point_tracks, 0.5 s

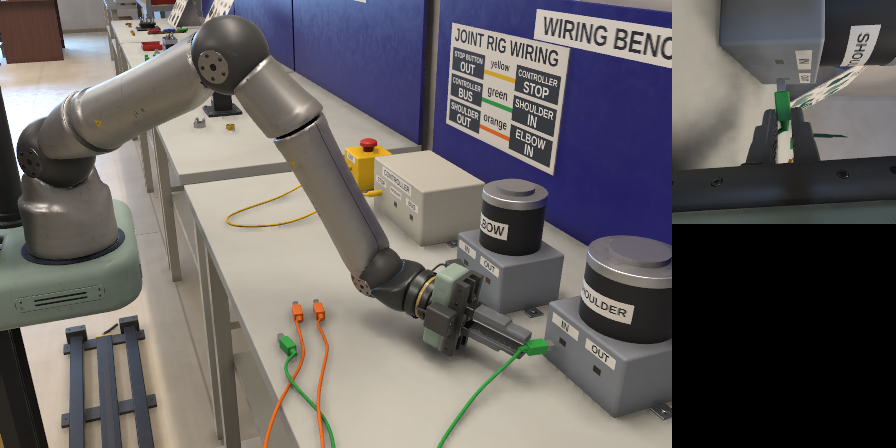R 231 150 826, 77 36 -53, 11 -89 -44, 13. Base. Camera 524, -1 -92 -40
0: (436.4, 300.6, 0.889)
1: (513.7, 351.3, 0.833)
2: (519.8, 330.4, 0.818)
base: (0.000, 0.000, 0.000)

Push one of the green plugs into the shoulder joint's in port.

0: (443.9, 298.2, 0.895)
1: (522.5, 344.0, 0.836)
2: (526.3, 331.3, 0.827)
